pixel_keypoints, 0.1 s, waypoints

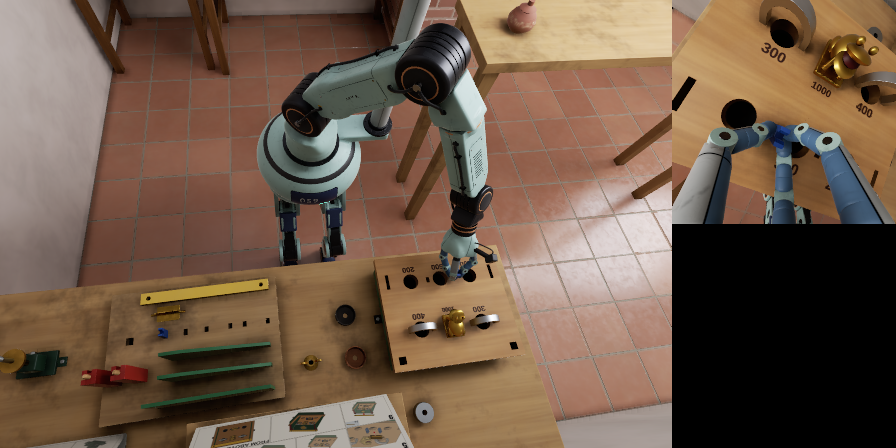R 321 138 1020, 1 82 57, -99 9 -11, 4, tips 0 -18 146, 6 3 145, -5 3 145. Base. Camera 1870, 7 -43 -90

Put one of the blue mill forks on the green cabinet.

R623522500620573500610574499t500495498i504503501m495503501 B500500500
